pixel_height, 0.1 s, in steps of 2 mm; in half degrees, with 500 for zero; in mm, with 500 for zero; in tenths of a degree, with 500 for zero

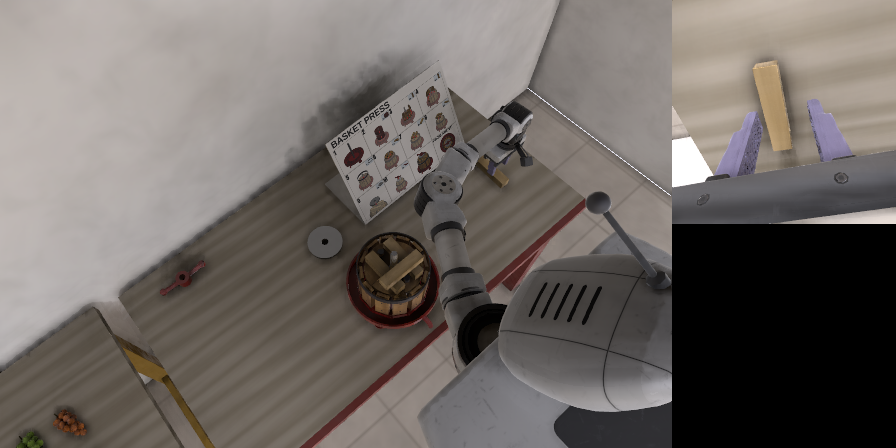R 370 1337 825, 0 100 -1, -76 -1 -65, 44. Base. Camera 2147, -7 90 44, 100 8 0

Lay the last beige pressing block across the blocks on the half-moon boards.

R499166397501506499500 B500500500
